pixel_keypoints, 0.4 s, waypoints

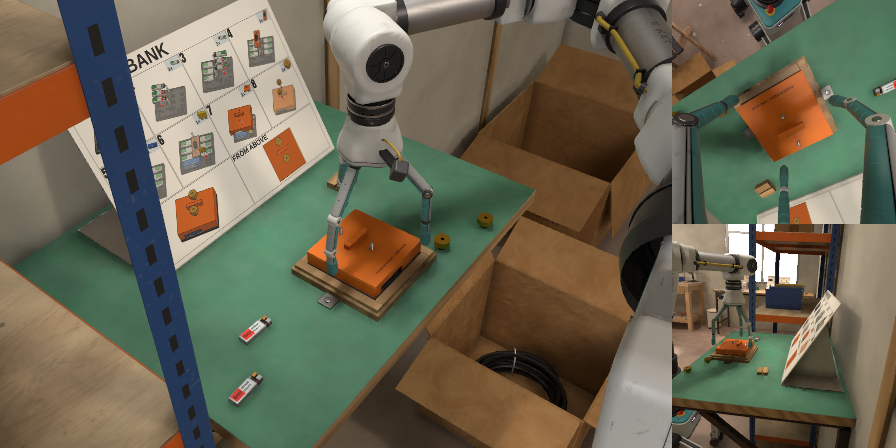R 45 15 995, 1 75 66, -99 -7 9, 152, tips 0 -82 200, 71 41 200, -72 41 200. Camera 1582, -1 -75 -66

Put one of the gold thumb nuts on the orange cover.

R532408494591514494470502495t500500500i500500500m500500500
